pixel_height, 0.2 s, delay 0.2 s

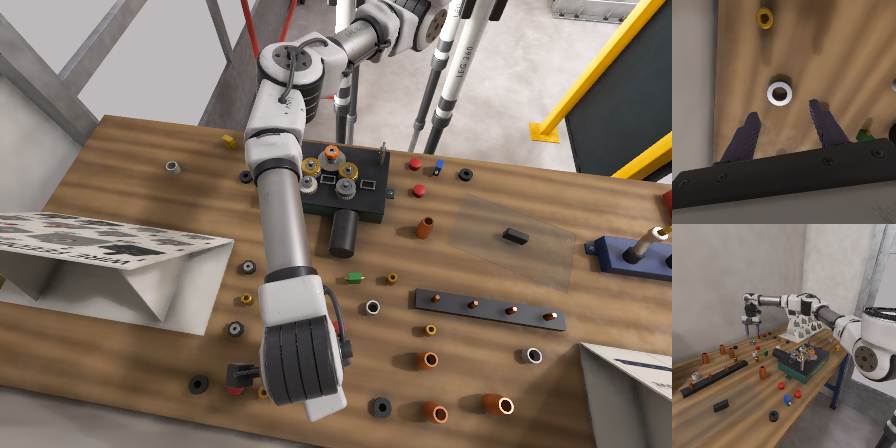R -26 532 17, 2 100 0, -36 1 93, 60. Base. Camera 609, 0 90 44, 100 0 0

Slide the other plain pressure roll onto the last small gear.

R317371077499500501500 B500500500
